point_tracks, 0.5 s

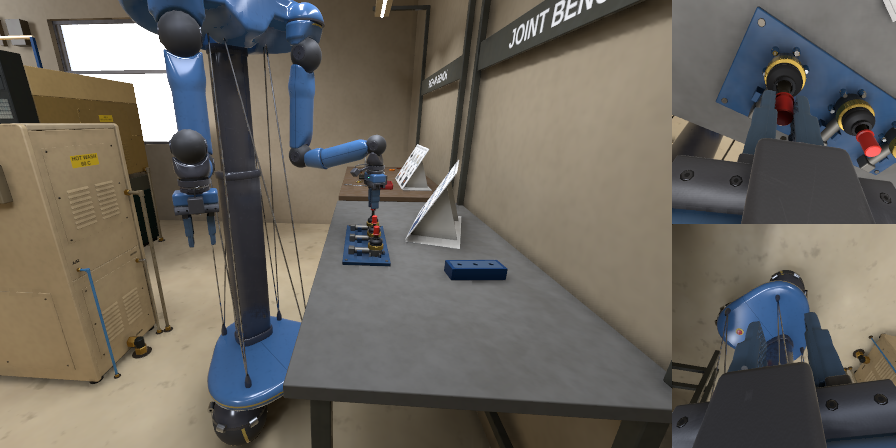R -329 39 761, 0 95 31, -94 11 -33, 38. L 146 -75 1200, 0 95 31, 28 30 -91, 17. Base. Camera 424, 0 -95 -31
0: (194.6, 191.0, 0.723)
1: (213.9, 237.4, 0.771)
2: (188.5, 240.4, 0.751)
10: (373.9, 172.8, 1.162)
11: (374.5, 204.9, 1.183)
12: (370.7, 202.6, 1.216)
base: (0.000, 0.000, 0.000)

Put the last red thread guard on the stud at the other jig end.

0: (194.5, 191.0, 0.723)
1: (213.9, 237.4, 0.771)
2: (188.5, 240.4, 0.751)
10: (373.8, 177.4, 1.167)
11: (373.5, 208.8, 1.196)
12: (371.5, 207.5, 1.214)
